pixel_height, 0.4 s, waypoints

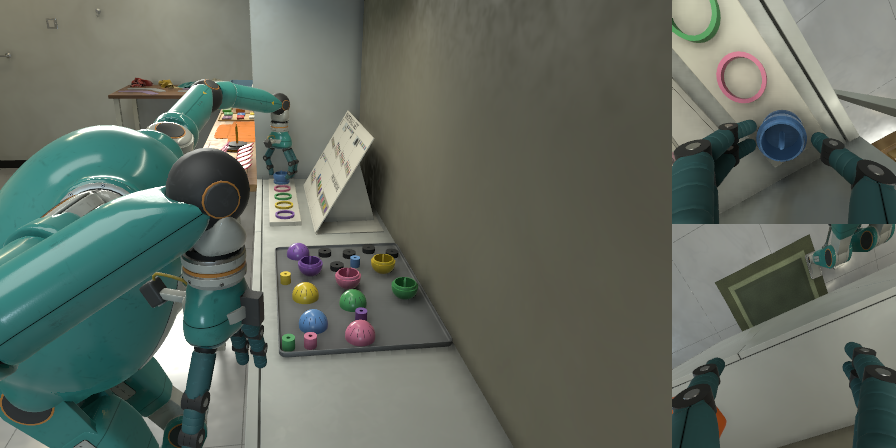R -111 375 416, 0 100 0, 23 0 97, 126, tips 0 -75 146, 12 74 147, -12 74 147. L -183 494 1647, 0 100 -1, -86 0 50, 60, tips 0 39 146, 12 -38 147, -12 -39 147. Base. Camera 543, 1 38 92, 100 -2 0

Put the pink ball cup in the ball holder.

R224396168i500500500m500500500 L281160099500500500504t500502500i500497500m500499500 B500500500
